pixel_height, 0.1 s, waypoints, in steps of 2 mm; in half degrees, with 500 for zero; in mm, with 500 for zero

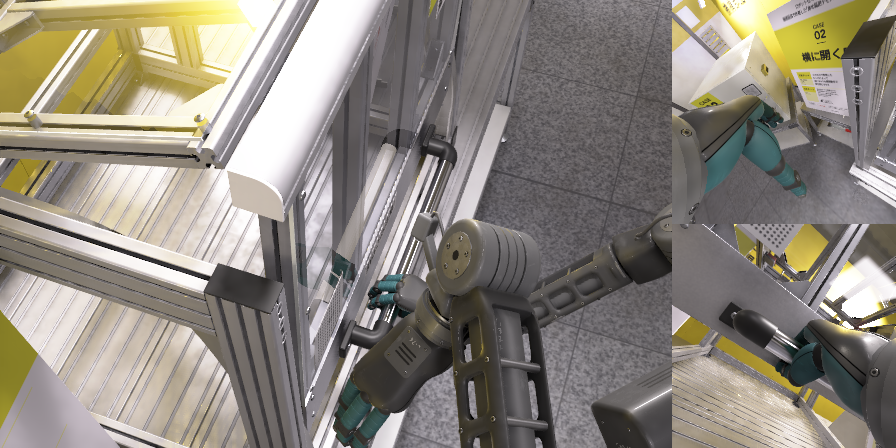R 37 1416 773, -75 60 28, -56 -80 21, 0, tips 13 50 120, 20 50 124, 4 51 124, -12 48 122. L 33 902 382, 0 100 5, 78 -3 62, 96, tips 15 12 123, 21 -106 124, 4 -106 125, -13 -107 122. Camera 2478, -2 83 56, 100 2 0

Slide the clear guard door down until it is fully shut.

R377315517500500499500t506520489i499483491m501493496r500501500 L385394788
